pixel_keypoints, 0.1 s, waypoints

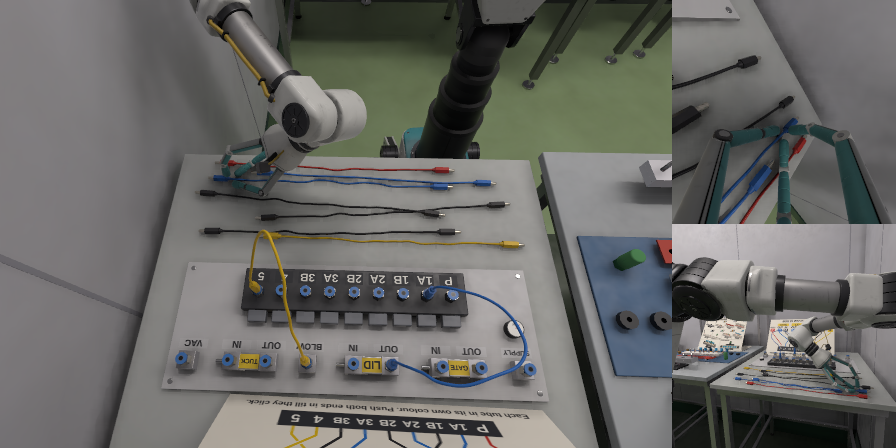R -212 -100 756, -73 25 64, -28 -96 5, 15, tips 0 -14 200, 12 7 199, -12 7 199. Base. Camera 654, -1 -43 -90

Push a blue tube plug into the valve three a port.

R434397503402443503396415503t500499500i501500500m499501500 B500500500
